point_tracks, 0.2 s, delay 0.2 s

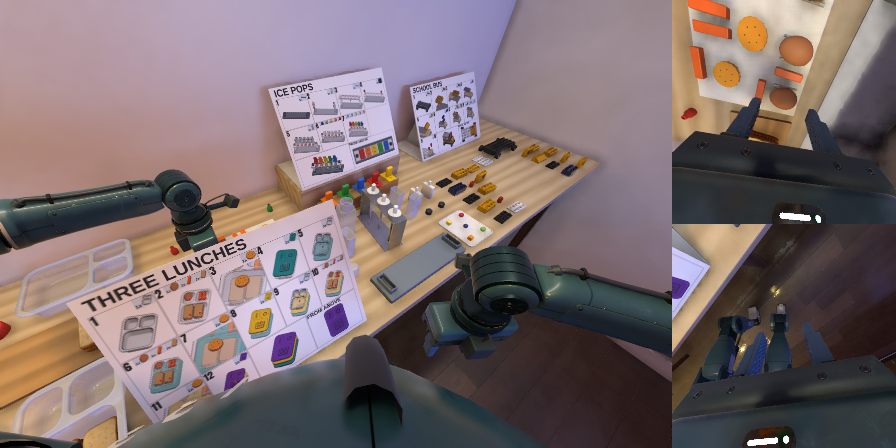R 192 212 434, 0 71 70, 100 -6 6, 50. L -285 88 599, 0 71 70, 56 58 -59, 64. Base. Head 6 45. Camera 579, 0 -71 -70
0: (472.2, 313.5, 0.350)
1: (425.8, 347.0, 0.432)
2: (465.4, 343.6, 0.436)
10: (195.9, 224.2, 0.514)
11: (220.7, 271.9, 0.574)
12: (210.7, 248.5, 0.623)
base: (0.000, 0.000, 0.000)
head: (0.099, 0.779)

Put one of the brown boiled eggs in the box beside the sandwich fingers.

0: (472.2, 313.5, 0.350)
1: (425.9, 347.0, 0.432)
2: (465.5, 343.5, 0.436)
10: (193.8, 230.9, 0.519)
11: (218.7, 277.5, 0.579)
12: (208.9, 253.8, 0.628)
